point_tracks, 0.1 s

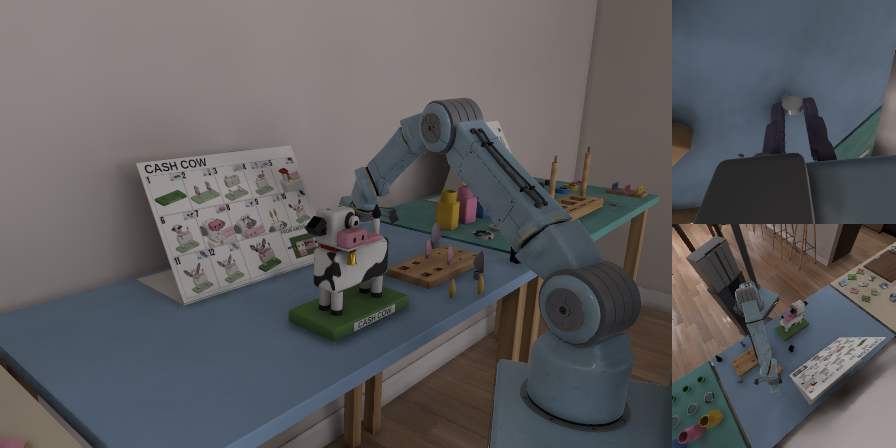R 43 39 1488, -23 73 64, -40 -67 63, 19. Base. Camera 461, 2 -96 -27
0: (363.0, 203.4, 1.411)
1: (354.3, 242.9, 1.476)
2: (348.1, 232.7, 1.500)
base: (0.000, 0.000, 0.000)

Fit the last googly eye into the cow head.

0: (363.4, 197.2, 1.406)
1: (353.9, 235.9, 1.473)
2: (349.2, 228.3, 1.492)
